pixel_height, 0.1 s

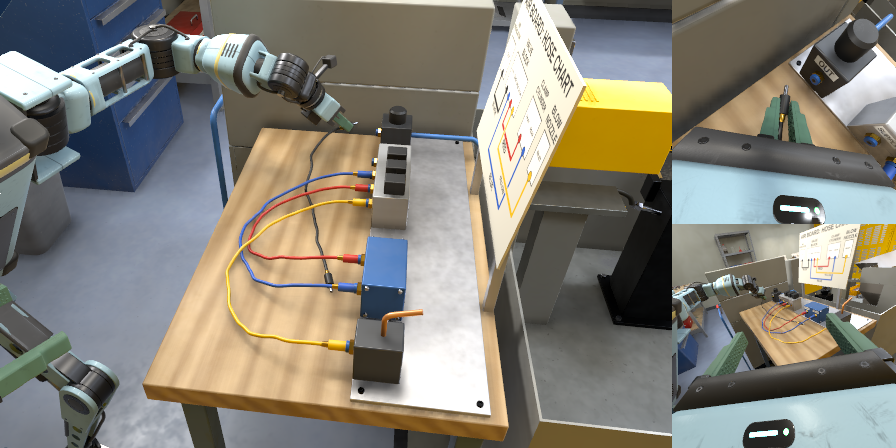R -321 441 380, 60 7 79, 80 -6 -60, 110. L 25 628 1147, 58 73 37, 53 1 -85, 13. Base. Camera 700, 0 63 78, 100 -1 0

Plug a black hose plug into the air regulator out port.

L339119081499520500487 B500500500
